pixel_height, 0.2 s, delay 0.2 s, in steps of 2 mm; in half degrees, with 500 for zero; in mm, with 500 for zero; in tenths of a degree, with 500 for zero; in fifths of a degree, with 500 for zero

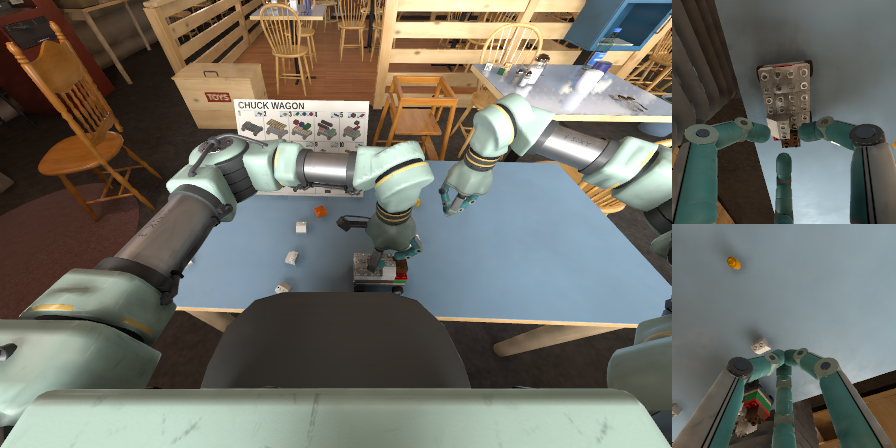R 300 444 395, 0 100 0, 53 0 -85, 0, tips 0 -6 146, 5 3 146, -5 3 146. L 113 446 255, 9 100 -1, -39 5 92, 34, tips 0 25 133, 21 -13 132, -21 -13 133. Base. Head 0 52. Camera 1292, 0 79 62, 100 0 0

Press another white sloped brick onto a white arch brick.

R449209424500500500535t500525483i471483474m530483473 L353253424500535502501t500500500i500500500m500500500 B500500500 E501500
